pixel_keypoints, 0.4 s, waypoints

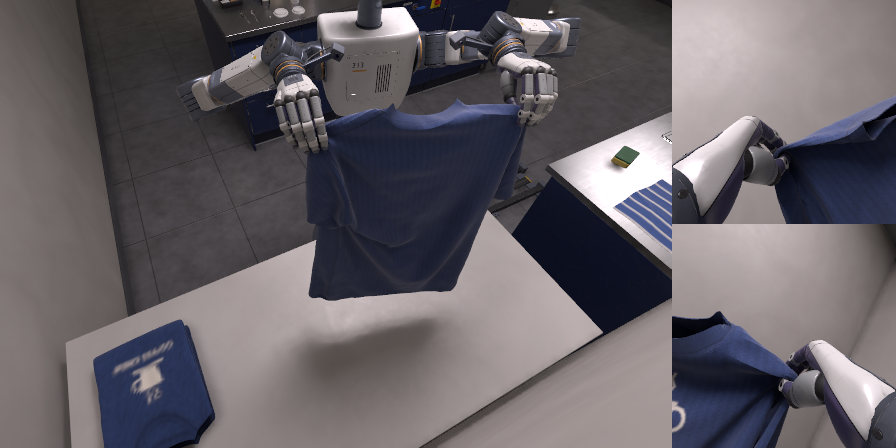R -27 -141 636, 29 95 10, 4 10 -99, 0, tips 16 51 119, 20 60 125, 3 56 125, -12 52 122, -27 55 109. L 339 -193 672, -3 100 8, -18 -8 98, 0, tips 14 -49 120, 19 -58 126, 4 -59 125, -12 -52 122, -27 -54 109. Base. Camera 1183, 0 -59 -81

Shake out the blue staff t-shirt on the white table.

R464277500484379500485377500t503522487i500479491m501491496 L684243501677344500684341500t505478488i500521491m501509496r500499500l500500500 B500500365
